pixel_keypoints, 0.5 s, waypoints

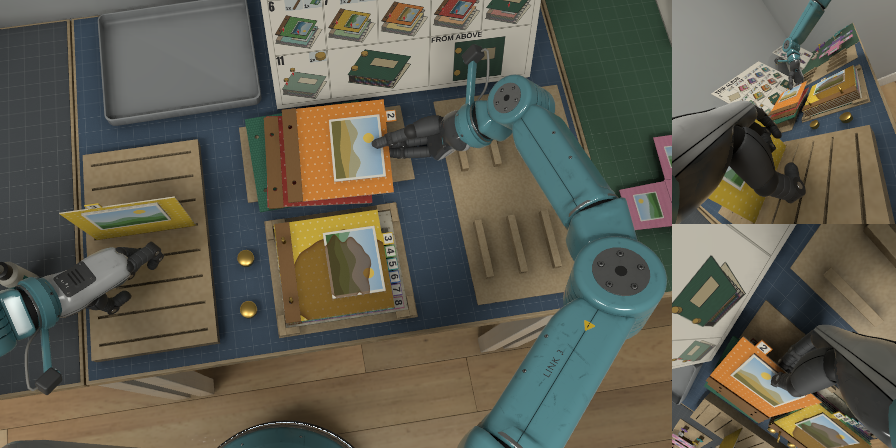R 69 -120 1007, -98 13 14, 16 25 96, 0, tips 15 41 124, 21 54 125, 9 54 125. L -266 78 915, 30 12 95, -67 73 12, 27, tips 16 -18 107, 16 -77 107, 6 -43 74. Base. Camera 979, 0 -30 -95

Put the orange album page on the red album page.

R622365504543380506545386506t506539476i498470482m496485491 L251576500298599500317566500t500501500i500500500m500500500
